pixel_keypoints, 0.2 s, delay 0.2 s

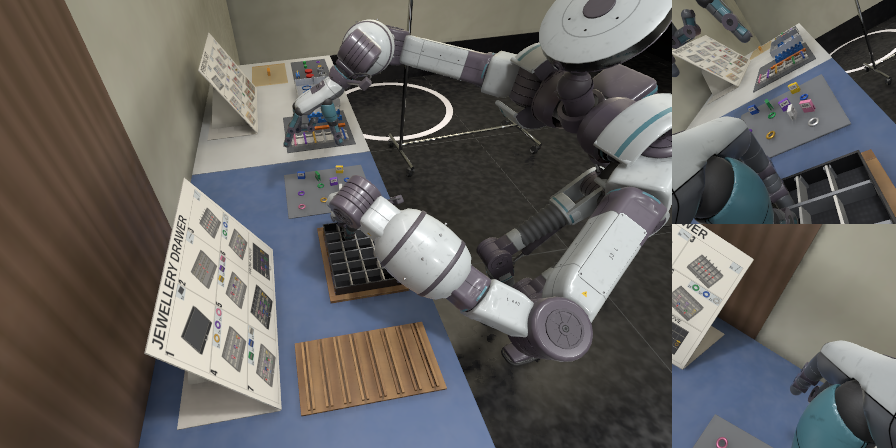R -63 -227 1059, -4 76 65, -99 7 -13, 85, tips 21 -14 152, 21 129 153, 9 55 93. L 27 19 1030, 5 67 74, 38 67 -63, 0, tips 22 -49 152, 25 -67 155, 9 -56 78. Base. Camera 742, -5 -73 -68

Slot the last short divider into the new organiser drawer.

R477313502501373500460378510t500500500i501500500m500500500 L507461501t503490497i502510496m500500500
